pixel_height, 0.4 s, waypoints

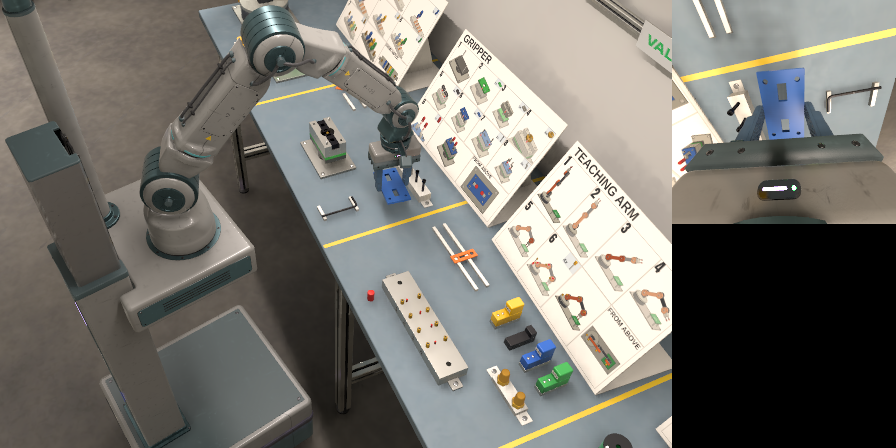R 134 1083 1122, 1 100 1, -96 1 -28, 57. Base. Camera 1160, 0 74 67, 100 0 0

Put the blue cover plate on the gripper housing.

R351138118499491500490 B500500500
